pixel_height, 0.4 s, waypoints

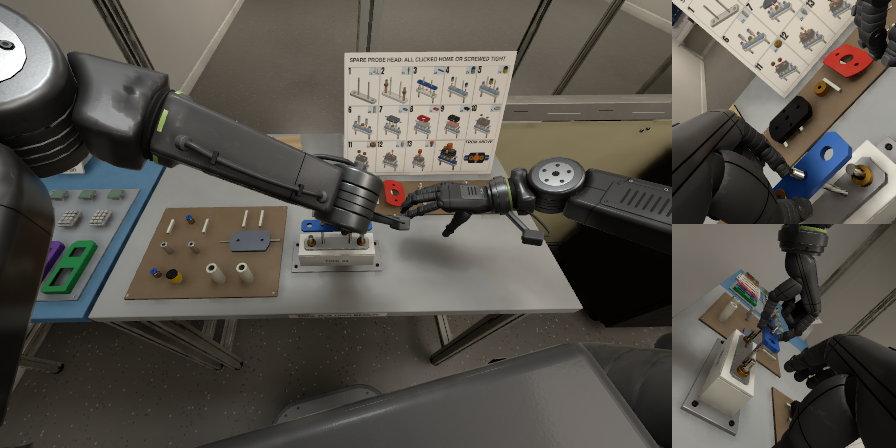R 175 421 312, -42 91 7, -89 -42 16, 81, tips 13 -10 103, 18 89 104, 3 90 105, -11 90 102, -24 88 86. L 14 416 309, -9 100 0, -3 0 -100, 10, tips 15 -23 104, 13 -55 105, 6 -37 53, -8 -34 49, -17 -32 45. Base. Head -13 53. Camera 535, 0 80 59, 100 0 0

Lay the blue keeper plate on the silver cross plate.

R425223115t500500500i500500500 L342232089500500500490t503466484i507533483m500500500r500500500l500500500 B500500500 E500500
